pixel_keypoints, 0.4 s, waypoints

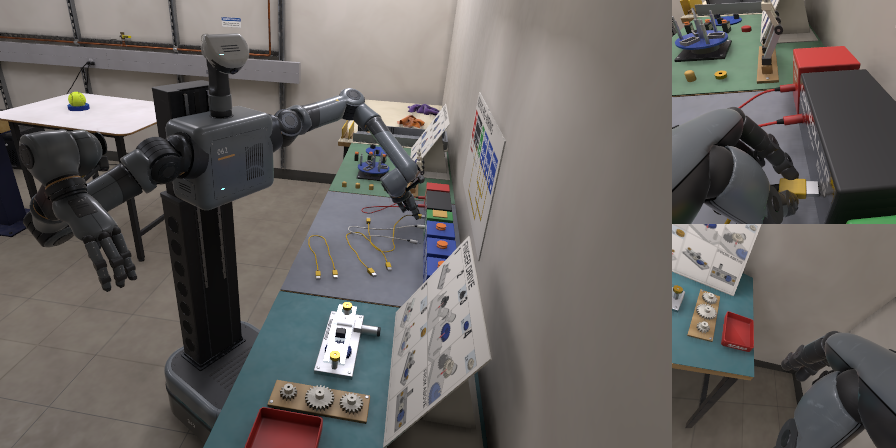R -420 74 842, -4 89 46, 78 32 -54, 96, tips 17 -13 122, 29 106 123, 6 107 125, -18 107 121. L 298 -36 1695, 50 79 36, 5 38 -92, 0, tips 14 -36 123, 25 -58 125, 6 -45 63, -14 -43 56. Base. Camera 789, 4 -89 -46

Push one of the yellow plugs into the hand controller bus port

R261471500 L561445501576486501575483501t509479491i498525488m500500500r500500499 B500500500
